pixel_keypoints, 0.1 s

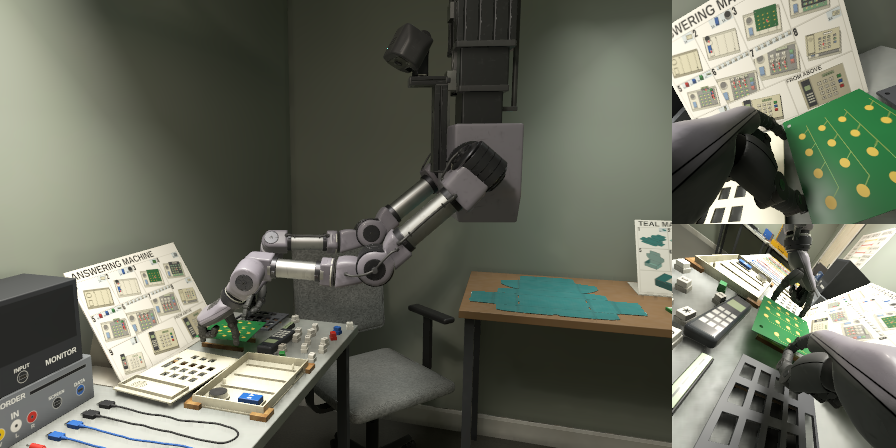R -252 285 1573, -4 100 6, -49 4 -87, 0, tips 33 78 94, 26 110 121, 5 40 64, -11 37 59, -27 36 54. L -310 307 1349, 4 94 34, 99 0 -13, 54, tips 15 1 125, 25 -93 126, 5 -44 74, -11 -40 66, -27 -38 59. Base. Camera 543, -1 -99 -14

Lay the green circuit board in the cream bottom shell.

R419579499420635499416637499t500500500i501508497m500500500r500500500l500500500 L377611501396672502369671502t504500499i500500500m500500500r500500500l500500500 B496508498
